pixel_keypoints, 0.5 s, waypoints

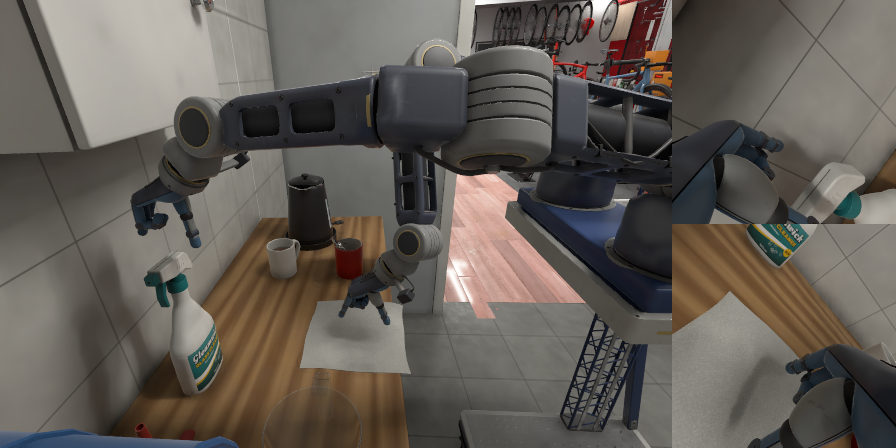R 60 202 712, 5 91 42, -96 -7 29, 61, tips 13 -10 103, 13 89 104, 5 36 63, -8 33 56. L -271 19 526, -10 89 45, 97 19 -16, 59, tips 12 10 103, 13 -86 105, 5 -37 62, -8 -34 55. Camera 531, -5 -91 -42

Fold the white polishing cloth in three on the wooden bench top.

R528560516546631522513627507t500504501i499496501m500500499r500500500 L349406493377521497335508490t501498501i500500500m500501500r500500500
